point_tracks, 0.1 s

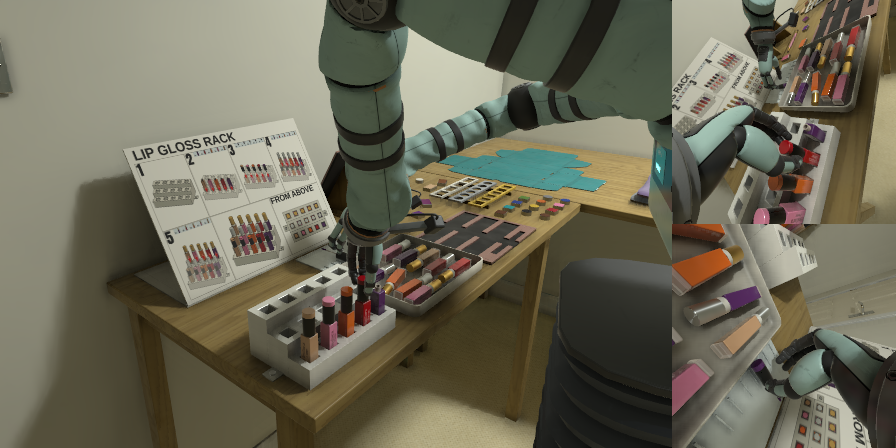R 18 43 1035, -28 77 57, -66 28 -70, 25, tips 12 21 105, 18 59 106, 3 58 106. L 43 89 758, 2 93 37, 25 35 -90, 24, tips 13 -21 104, 17 -58 105, 4 -58 105. Base. Camera 466, 0 -93 -37
0: (361.4, 197.5, 0.967)
1: (350.7, 240.5, 1.051)
2: (336.6, 247.2, 1.019)
3: (0.012, 0.021, 0.105)
4: (0.018, 0.059, 0.106)
5: (0.003, 0.058, 0.106)
10: (363.6, 207.2, 0.714)
11: (367.6, 288.2, 0.738)
12: (359.0, 274.9, 0.778)
13: (0.013, -0.021, 0.104)
14: (0.017, -0.058, 0.105)
15: (0.004, -0.058, 0.105)
base: (0.000, 0.000, 0.000)

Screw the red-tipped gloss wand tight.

0: (361.2, 197.5, 0.967)
1: (350.6, 240.5, 1.051)
2: (336.5, 247.2, 1.019)
10: (364.0, 206.9, 0.715)
11: (372.9, 286.3, 0.743)
12: (353.5, 275.7, 0.776)
